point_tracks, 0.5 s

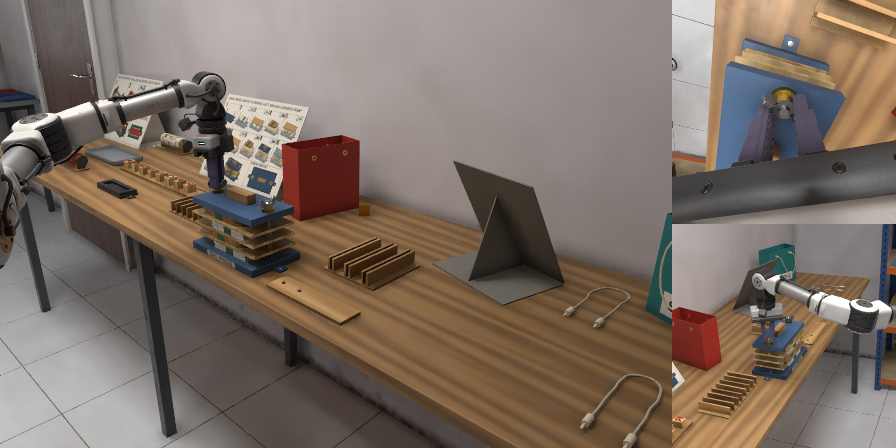R -286 -102 1329, 1 93 36, 27 -35 90, 19. Base. Camera 550, -1 -93 -37
0: (211.6, 131.3, 1.286)
1: (212.5, 183.0, 1.312)
2: (219.9, 178.5, 1.347)
base: (0.000, 0.000, 0.000)

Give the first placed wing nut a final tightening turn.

0: (211.7, 131.3, 1.286)
1: (210.8, 183.9, 1.305)
2: (221.6, 177.6, 1.353)
